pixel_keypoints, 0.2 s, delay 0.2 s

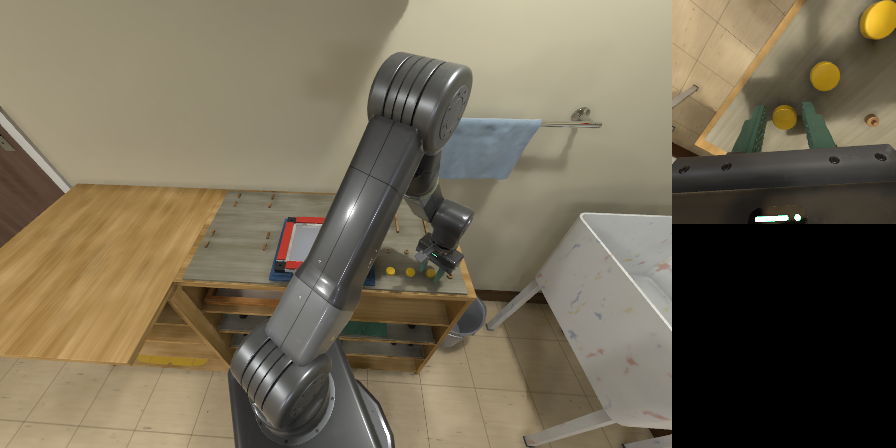R 279 144 797, 0 69 72, -66 -54 52, 39. Base. Camera 1486, 0 -69 -72

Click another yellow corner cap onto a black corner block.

R605531494596572507590566482 B500500500
